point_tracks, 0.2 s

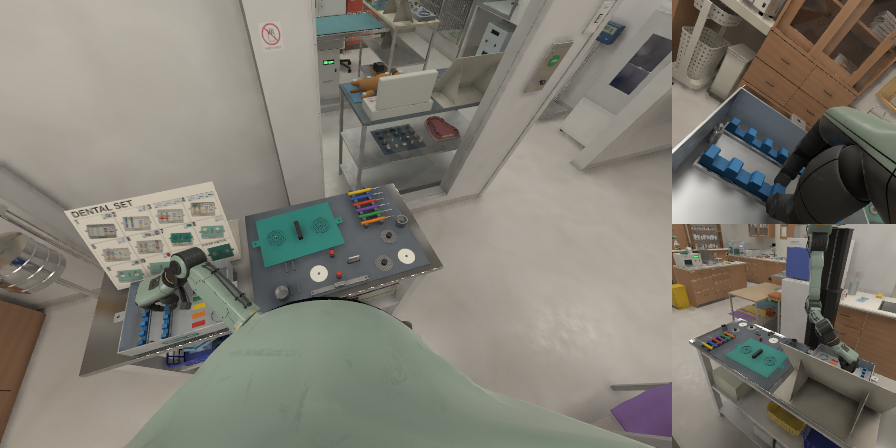R -546 266 792, -17 61 77, -96 6 -27, 1, tips 20 43 148, 22 70 150, 8 54 76, -13 52 67. Base. Camera 1699, 0 -57 -82
0: (149.8, 291.0, 0.699)
1: (168.7, 305.3, 0.795)
2: (161.4, 306.3, 0.789)
3: (0.020, 0.043, 0.148)
4: (0.022, 0.070, 0.150)
5: (0.008, 0.054, 0.076)
6: (-0.013, 0.052, 0.067)
base: (0.000, 0.000, 0.000)

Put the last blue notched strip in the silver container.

0: (149.5, 291.6, 0.701)
1: (169.1, 305.3, 0.797)
2: (162.1, 306.3, 0.792)
3: (0.023, 0.055, 0.145)
4: (0.024, 0.058, 0.145)
5: (0.008, 0.053, 0.077)
